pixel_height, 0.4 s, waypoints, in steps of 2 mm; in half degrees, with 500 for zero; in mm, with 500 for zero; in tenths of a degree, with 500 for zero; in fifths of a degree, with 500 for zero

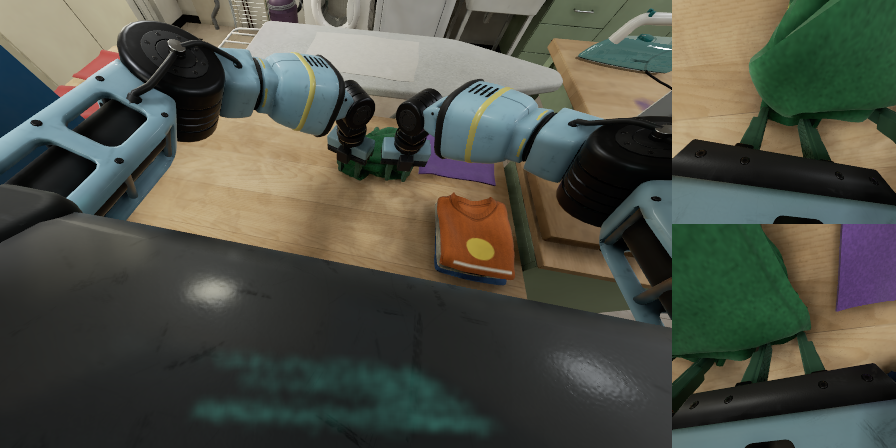R 171 510 415, 1 100 3, 100 0 -10, 36. L 38 509 438, 1 100 3, 86 1 -51, 42. Base. Head 11 63. Camera 1325, 0 89 46, 100 0 0

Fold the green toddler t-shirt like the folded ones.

R395175407500500500494 L348170406500500500493 E501500
